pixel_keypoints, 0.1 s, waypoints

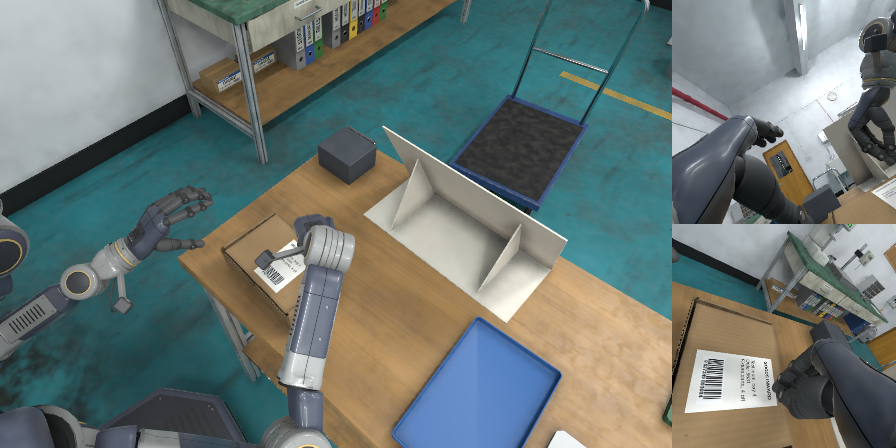R -59 60 901, -2 53 85, -25 -82 51, 0, tips 14 49 122, 21 53 126, 4 50 125, -12 52 122, -28 53 109. L -267 -1 859, 78 -17 60, -31 73 61, 96, tips 15 12 123, 21 -106 124, 4 -106 126, -12 -107 121, -28 -104 102. Base. Camera 1708, 0 -61 -79

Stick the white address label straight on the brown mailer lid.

R471493483474547484472535484t502496501i500498499m500503500r500503500l500503500 L304515500363528500370465499t500500500i500500500m500500500r500500500l500500500 B500499500
